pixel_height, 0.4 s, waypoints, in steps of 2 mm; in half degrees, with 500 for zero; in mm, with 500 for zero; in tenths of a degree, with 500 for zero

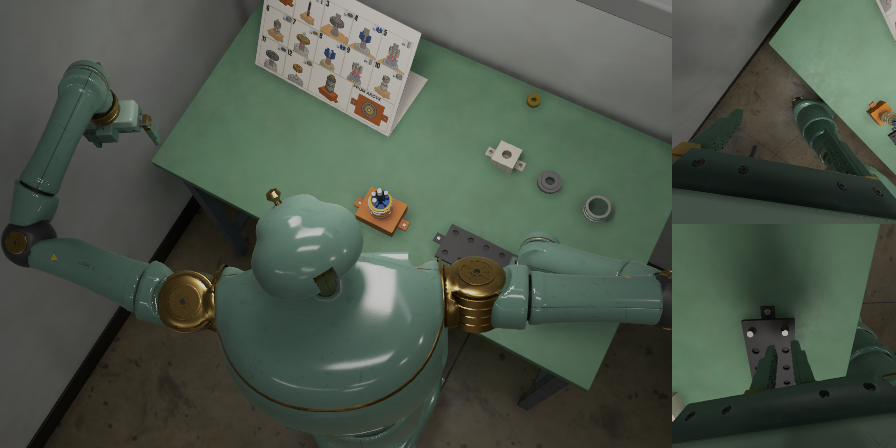R 271 1626 430, 0 100 0, -32 0 -95, 20. L -539 1298 657, 0 100 0, 100 0 0, 110. Base. Camera 2548, -9 94 34, 100 9 0

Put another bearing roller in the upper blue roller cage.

R528289450500503500500 L126139625 B500500500
